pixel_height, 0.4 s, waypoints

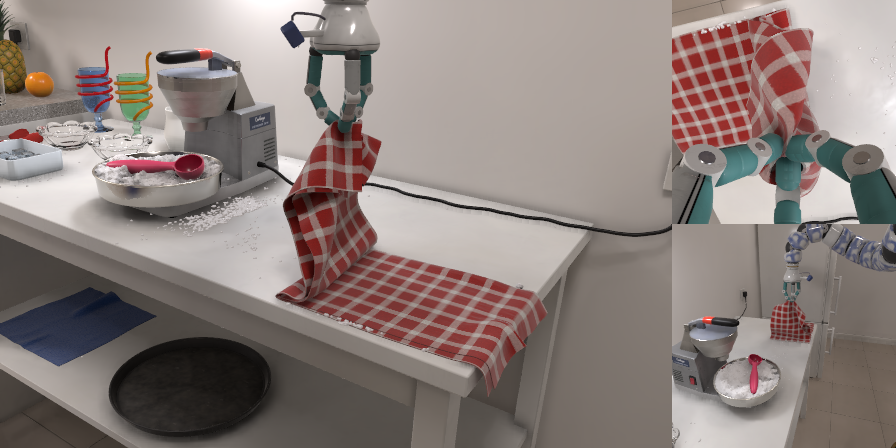R 15 174 834, 1 100 -1, -25 1 97, 2, tips 0 -9 146, 7 5 144, -6 7 145. Camera 406, 1 36 93, 100 -3 0

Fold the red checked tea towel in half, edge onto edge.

R284114226501497501536t500530477i468481469m532478467
